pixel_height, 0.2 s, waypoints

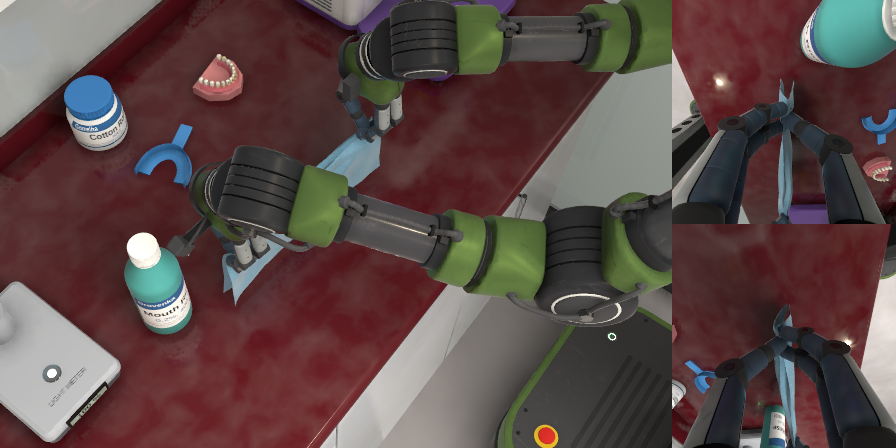R 50 971 706, 0 100 0, 76 0 -65, 0, tips 0 -6 145, 12 5 146, -12 0 146. L -116 971 515, 0 100 0, -70 0 72, 0, tips 0 6 146, 12 -5 147, -12 -5 147. Camera 1104, 1 87 49, 100 -1 0

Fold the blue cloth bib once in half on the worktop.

R366124134500500500500t500514493i500489495m500490495 L235249133500500500501t500484492i500512494m500512494
